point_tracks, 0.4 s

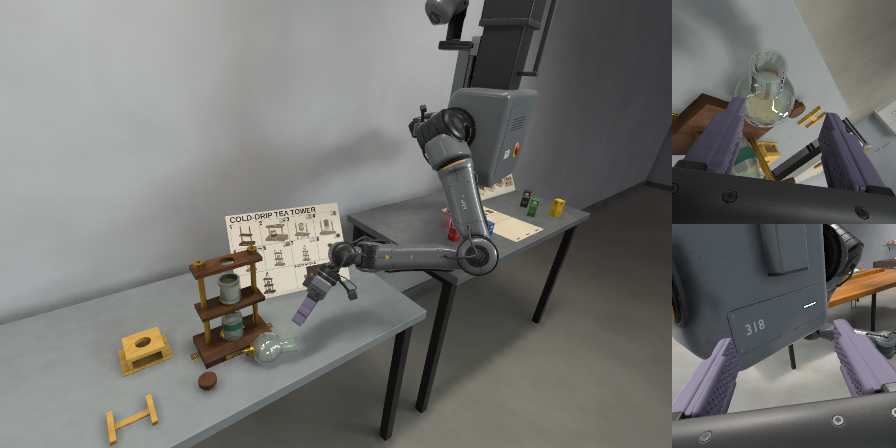R 386 -356 1341, 10 34 -94, -99 -4 -12, 81. L -98 256 933, -55 82 -14, -1 -18 -98, 64. Base. Camera 757, 5 -90 -42
0: (423.5, 129.2, 1.453)
1: (446.2, 132.6, 1.347)
2: (421.4, 130.7, 1.335)
10: (323.6, 279.8, 0.950)
11: (297.1, 318.6, 0.892)
12: (300.7, 315.9, 0.974)
base: (0.000, 0.000, 0.000)

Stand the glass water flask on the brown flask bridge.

0: (423.5, 129.2, 1.453)
1: (446.2, 132.7, 1.347)
2: (421.4, 130.7, 1.335)
10: (319.9, 289.6, 0.960)
11: (294.1, 329.1, 0.901)
12: (297.9, 325.4, 0.984)
